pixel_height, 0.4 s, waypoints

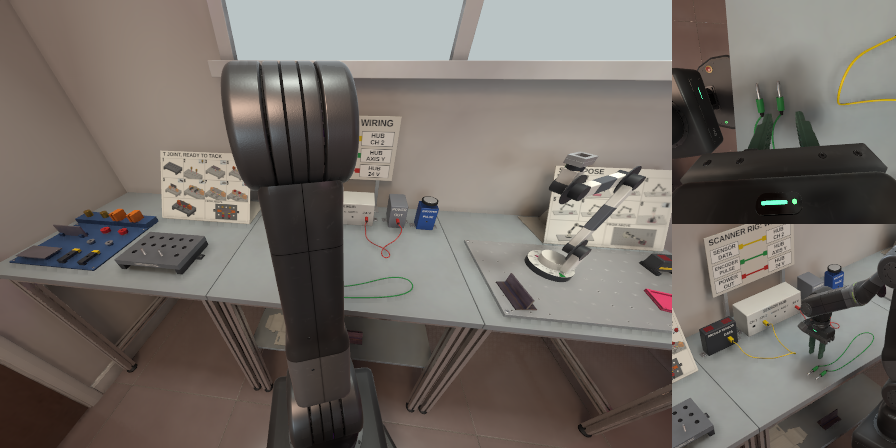R -61 512 494, -14 99 0, -3 -1 100, 32. Base. Head -6 36. Camera 589, 0 59 81, 100 0 0

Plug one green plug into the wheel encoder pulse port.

R314277016500498500500 B500500500
